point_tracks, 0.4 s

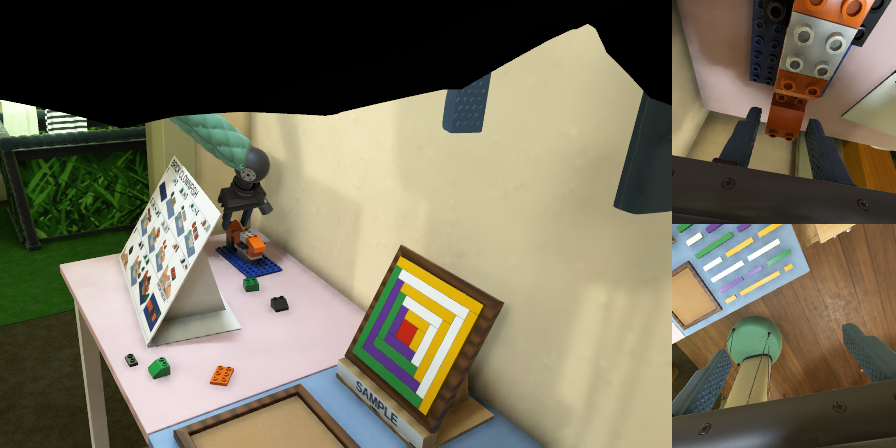R 90 -39 253, -7 92 38, 35 37 -86, 110. L -271 -2 1532, -32 68 66, -80 18 -57, 44. Base. Camera 672, 6 -92 -38
0: (604.4, -188.1, 0.208)
1: (459.1, 106.3, 0.309)
2: (662.3, 181.4, 0.198)
10: (243.3, 190.0, 1.453)
11: (222.8, 224.3, 1.514)
12: (244.5, 220.1, 1.550)
base: (0.000, 0.000, 0.000)

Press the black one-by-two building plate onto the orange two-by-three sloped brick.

0: (603.8, -188.0, 0.208)
1: (458.6, 106.0, 0.309)
2: (661.1, 181.2, 0.198)
10: (243.8, 181.3, 1.427)
11: (222.6, 216.9, 1.487)
12: (246.3, 213.5, 1.523)
